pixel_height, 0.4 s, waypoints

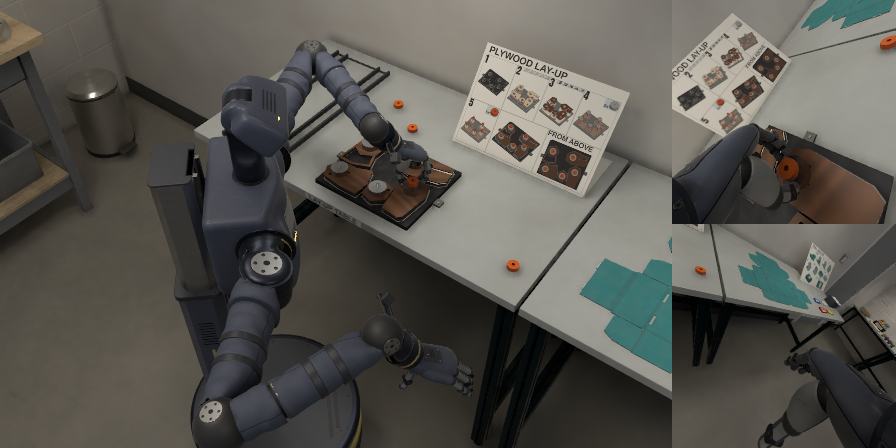R 140 1195 719, 0 100 0, 100 0 8, 96, tips 15 -12 123, 21 106 124, 4 106 125, -13 107 122, -28 104 102. L 154 1284 1398, 0 100 -1, -95 0 -30, 38, tips 15 -20 125, 24 -73 126, 6 -73 125, -10 -40 66, -21 -39 60. Base. Camera 1351, -3 72 69, 100 4 0

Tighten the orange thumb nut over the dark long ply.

R433381155t500500500i500500500r500500500 L412179066501396501501t500500500i500500500m500501501r500500500l500500500 B500500500
